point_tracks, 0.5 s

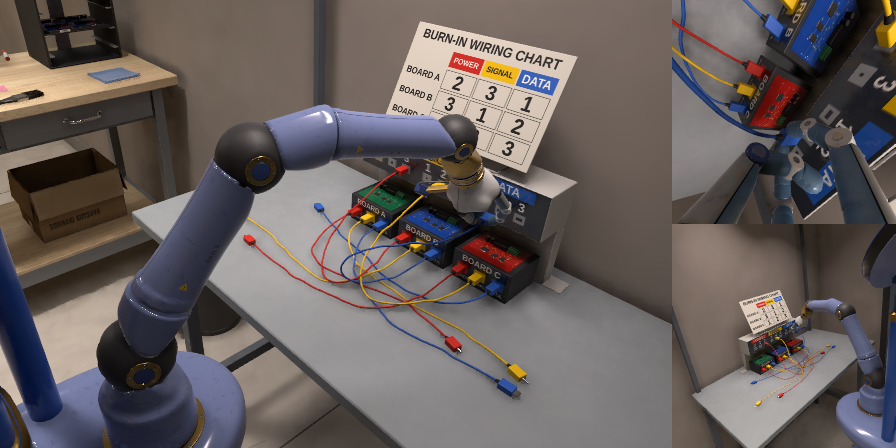R 283 -9 1048, 40 50 77, 61 -77 19, 22, tips 0 28 101, 14 4 144, -14 5 144. Base. Camera 1569, 3 -85 -53
0: (469.8, 183.8, 0.955)
1: (476.4, 227.1, 1.044)
2: (488.8, 210.1, 1.052)
3: (0.000, 0.028, 0.101)
4: (0.014, 0.004, 0.144)
5: (-0.014, 0.005, 0.144)
base: (0.000, 0.000, 0.000)

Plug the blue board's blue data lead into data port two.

0: (470.4, 183.5, 0.961)
1: (480.0, 223.5, 1.050)
2: (488.0, 212.7, 1.055)
3: (0.000, 0.028, 0.102)
4: (-0.002, 0.003, 0.136)
5: (0.002, 0.003, 0.136)
